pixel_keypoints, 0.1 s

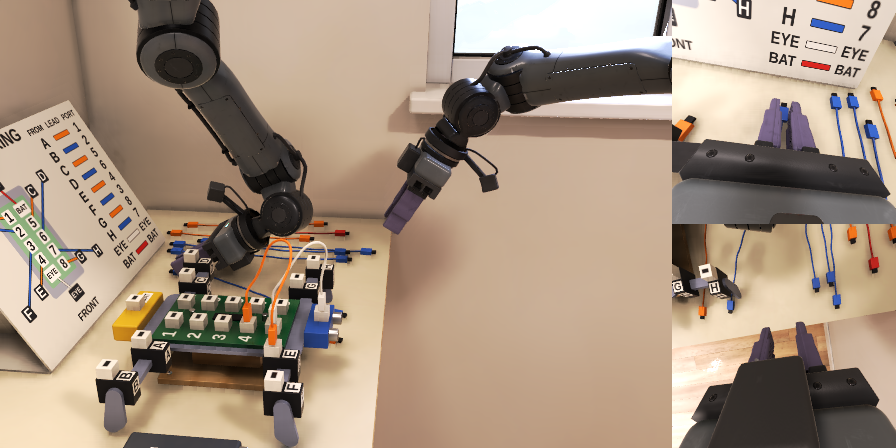R 93 -8 1034, -50 78 39, 12 -38 92, 32. L -257 68 1100, -86 41 30, 14 -38 92, 13. Base. Camera 504, 0 -92 -38

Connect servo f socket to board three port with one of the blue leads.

R599399500557500500558482500 L406512499350553494345561505
